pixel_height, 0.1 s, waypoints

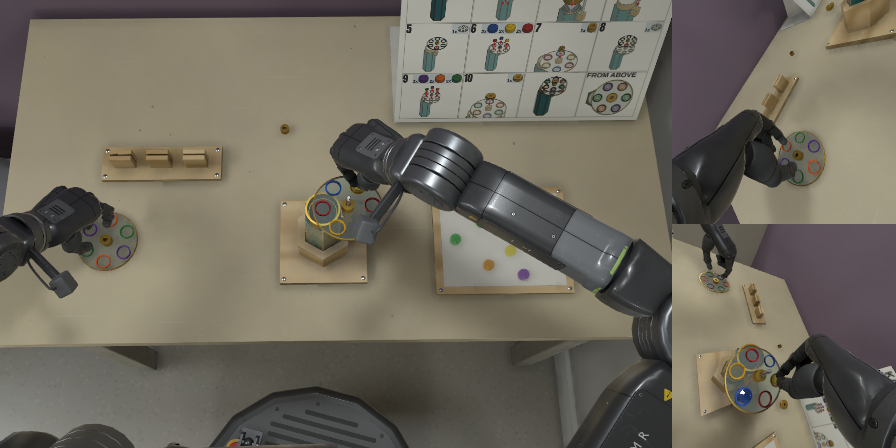R 33 894 349, 1 100 1, -73 0 68, 0, tips 11 41 124, 17 50 125, 6 44 67, -10 41 59, -21 40 54. L -369 1040 316, -1 100 0, -56 0 -83, 17, tips 15 -24 124, 15 -70 125, 7 -43 74, -10 -41 66, -22 -39 59. Base. Camera 1091, 1 95 31, 100 -1 0

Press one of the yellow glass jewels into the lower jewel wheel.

R356184190498499500500t504509497i502490496m500501500r500500502l500500502 L095233051500500500499t500500500i500501500m500500499r500500500l500500499 B500500500
